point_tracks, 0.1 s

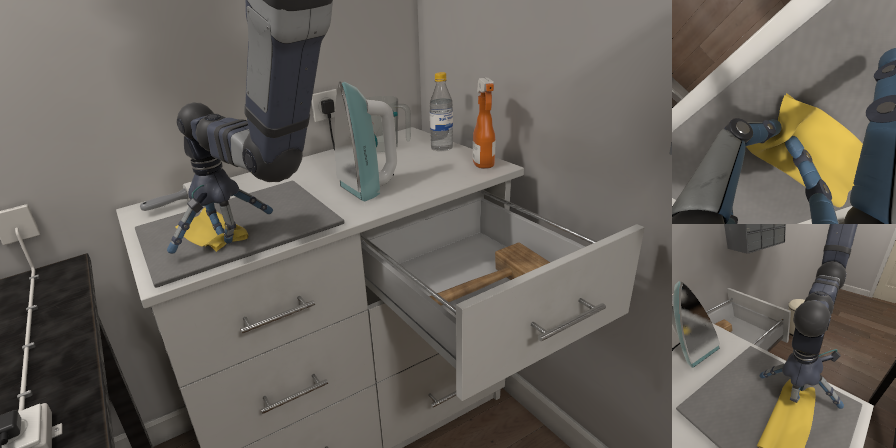R -242 22 1088, 11 88 46, -60 -31 74, 13, tips 0 -16 147, 115 0 129, 0 13 146, -115 0 129. Base. Camera 1359, -11 -88 -46
0: (210.7, 182.5, 1.032)
1: (226.6, 235.8, 1.076)
2: (220.0, 230.8, 1.100)
3: (0.000, -0.016, 0.147)
4: (0.115, 0.000, 0.129)
5: (0.000, 0.013, 0.146)
6: (-0.115, 0.000, 0.129)
base: (0.000, 0.000, 0.000)

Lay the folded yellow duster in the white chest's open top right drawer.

0: (210.4, 183.1, 1.035)
1: (225.4, 235.6, 1.082)
2: (220.5, 231.9, 1.100)
3: (0.000, -0.010, 0.147)
4: (0.114, 0.000, 0.129)
5: (0.000, 0.010, 0.147)
